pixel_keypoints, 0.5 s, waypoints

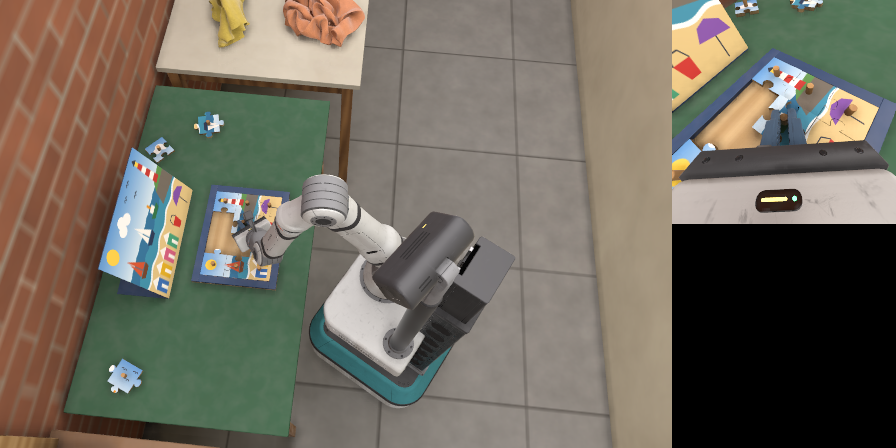R -284 -5 1649, -44 -37 82, 83 -51 22, 10. Base. Camera 1560, 1 -39 -92

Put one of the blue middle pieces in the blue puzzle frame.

R420519505405500505411495504 B500500500
